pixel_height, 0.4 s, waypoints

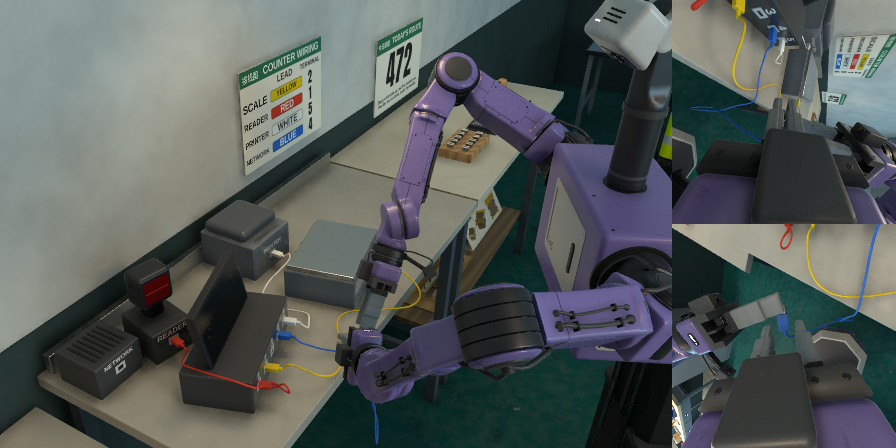R 67 823 987, -30 83 -47, -13 45 88, 32. L 27 848 957, -29 42 86, 11 -88 46, 7. Base. Camera 992, 1 52 85, 100 -1 0

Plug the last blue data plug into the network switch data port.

R364328155500500500500 L345341144500499500493 B500500501
